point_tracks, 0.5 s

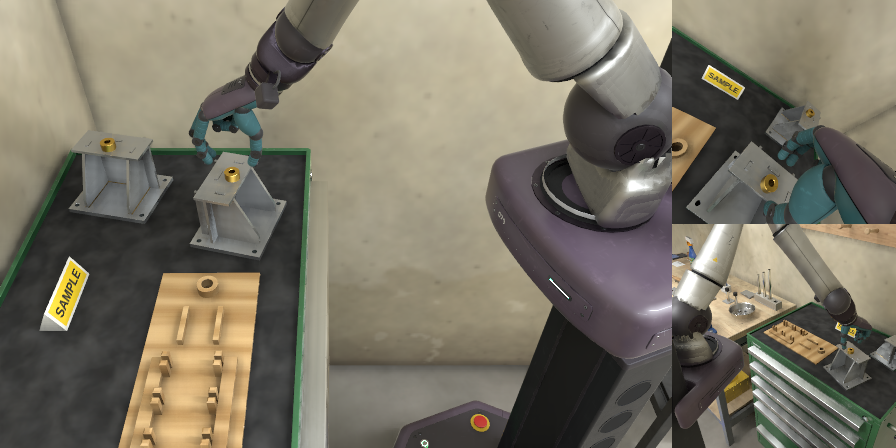R -161 -103 938, -3 72 69, -99 -13 9, 52, tips 15 13 124, 23 81 125, 6 80 126, -10 40 66, -21 39 59. Base. Camera 720, 0 -72 -69
0: (221.9, 86.3, 0.855)
1: (252.7, 158.0, 0.934)
2: (206.6, 152.4, 0.941)
3: (0.015, 0.013, 0.124)
4: (0.023, 0.081, 0.125)
5: (0.006, 0.080, 0.126)
6: (-0.010, 0.040, 0.066)
7: (-0.021, 0.039, 0.059)
base: (0.000, 0.000, 0.000)

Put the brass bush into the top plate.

0: (221.2, 52.2, 0.818)
1: (253.4, 129.9, 0.897)
2: (205.4, 124.3, 0.904)
5: (0.006, 0.081, 0.125)
